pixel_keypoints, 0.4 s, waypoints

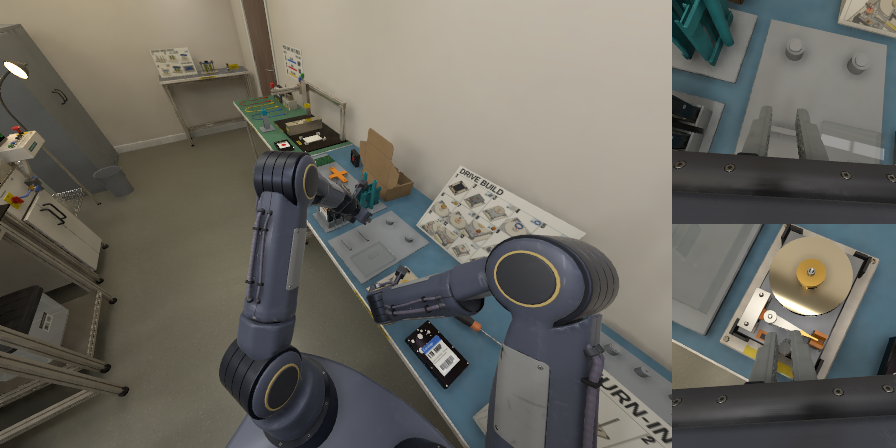R 173 234 722, 28 22 94, 88 34 -34, 12. L 117 -26 877, 49 24 84, 65 54 -53, 24. Camera 736, 0 -70 -72

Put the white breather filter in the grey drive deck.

R552612505551603501557608507 L516475500533493500525484500
